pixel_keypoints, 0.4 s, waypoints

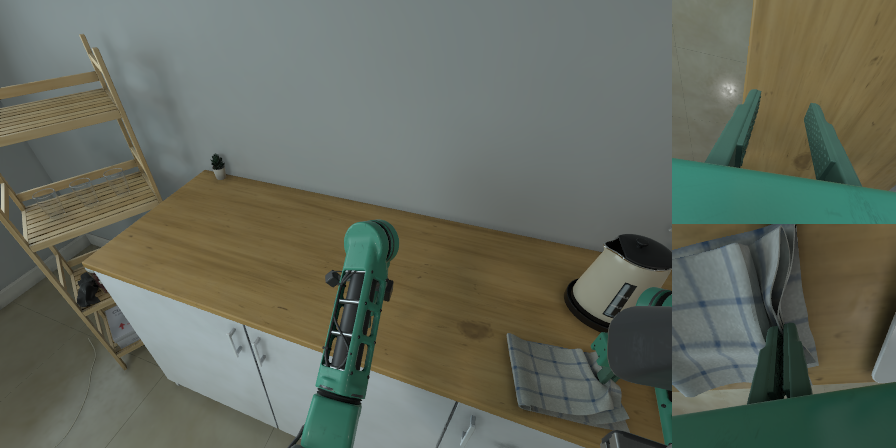R 587 345 755, 2 77 64, 98 11 -17, 4. L 78 207 793, 6 71 70, 37 -67 65, 48. Base. Camera 1655, -3 -77 -63

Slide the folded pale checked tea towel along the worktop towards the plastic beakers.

R773611409731660427747665425 L533586500 B500500500
